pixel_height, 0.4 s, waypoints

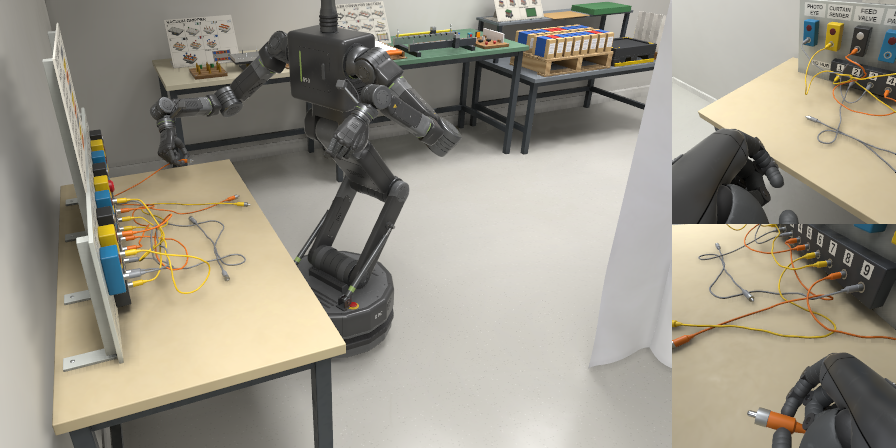R -553 812 1942, 54 84 -7, -29 10 -95, 2, tips 17 34 106, 18 57 107, 7 45 63, -10 43 56, -22 42 51. L -37 646 1591, -55 83 13, 25 1 97, 11, tips 17 -28 107, 17 -66 108, 7 -43 74, -10 -41 66, -21 -40 59. Base. Camera 880, -1 48 88, 100 2 0

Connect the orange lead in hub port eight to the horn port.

R176160088512550495498t503515492i503487492m500500500r500501500l501499501 L326155234500500500501t501501500i500500500m500500500r500501501l500500499 B500500500
